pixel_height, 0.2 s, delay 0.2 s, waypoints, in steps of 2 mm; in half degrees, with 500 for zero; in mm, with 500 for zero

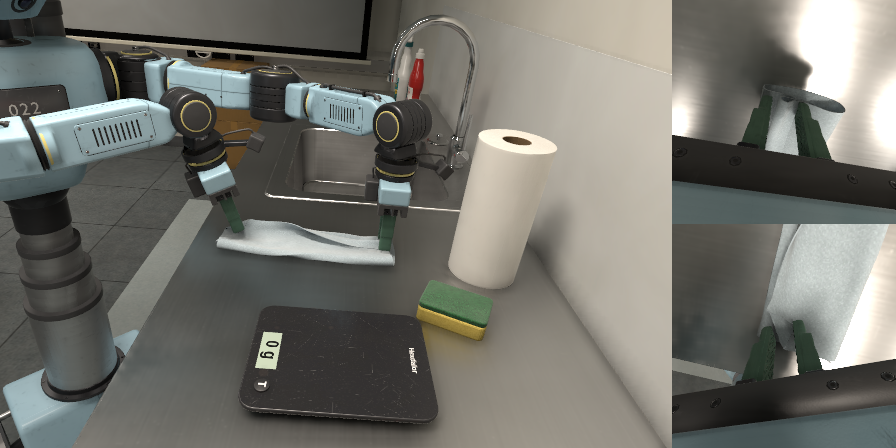R -151 396 700, 29 95 12, 40 0 -92, 21. L 117 400 681, 0 100 1, -6 1 -100, 27. Camera 1332, 4 48 87, 100 -8 0

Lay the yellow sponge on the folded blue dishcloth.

R233221467501500501505 L384237467500500499512
